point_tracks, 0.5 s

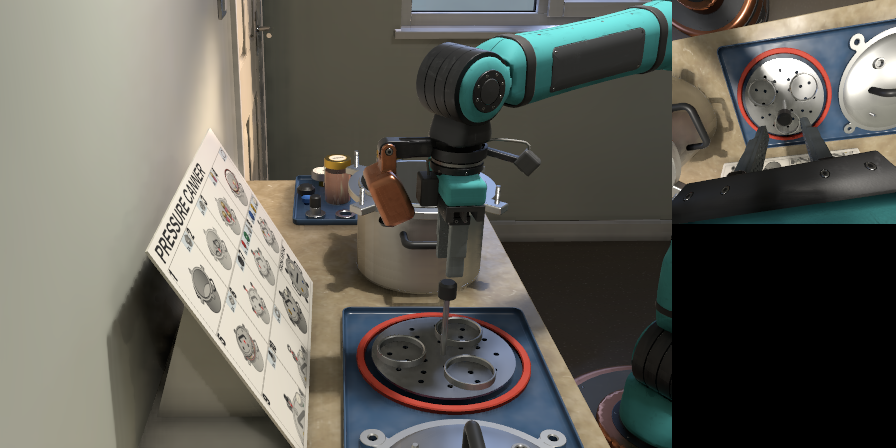R 145 43 946, 0 92 40, 9 40 -91, 44. Camera 1439, 0 -92 -40
0: (455.3, 167.5, 0.898)
1: (443.0, 245.8, 0.976)
2: (454.8, 268.3, 0.917)

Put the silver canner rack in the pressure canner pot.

0: (453.2, 195.6, 0.913)
1: (441.3, 270.6, 0.990)
2: (452.8, 294.2, 0.931)
